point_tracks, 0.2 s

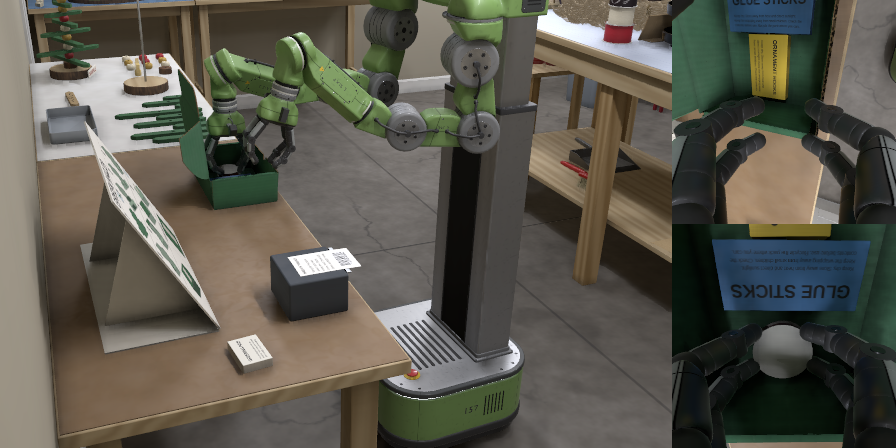R -272 -142 1966, -1 91 42, -93 15 -33, 31, tips 18 -26 145, 18 21 143, -18 29 146, -18 -31 146. L -168 -152 1809, -31 90 30, 88 16 45, 34, tips 18 25 147, 18 -25 147, -18 -25 146, -18 25 146. Base. Camera 1574, 1 -91 -42
0: (224.6, 120.8, 1.915)
1: (237.0, 165.4, 1.974)
2: (217.0, 167.9, 1.957)
3: (0.018, -0.026, 0.145)
4: (0.018, 0.021, 0.143)
5: (-0.018, 0.029, 0.146)
6: (-0.018, -0.031, 0.146)
10: (277.7, 108.3, 1.773)
11: (273.4, 159.5, 1.822)
12: (251.8, 155.0, 1.797)
13: (0.018, 0.025, 0.147)
14: (0.018, -0.025, 0.147)
15: (-0.018, -0.025, 0.146)
16: (-0.018, 0.025, 0.146)
base: (0.000, 0.000, 0.000)

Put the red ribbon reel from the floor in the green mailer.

0: (224.3, 123.2, 1.916)
1: (236.1, 167.7, 1.975)
2: (217.6, 170.1, 1.960)
3: (0.018, -0.025, 0.144)
4: (0.018, 0.018, 0.143)
5: (-0.018, 0.011, 0.141)
6: (-0.018, -0.011, 0.141)
10: (277.7, 108.3, 1.773)
11: (273.4, 159.5, 1.821)
12: (251.7, 155.0, 1.797)
13: (0.018, 0.026, 0.147)
16: (-0.018, 0.026, 0.146)
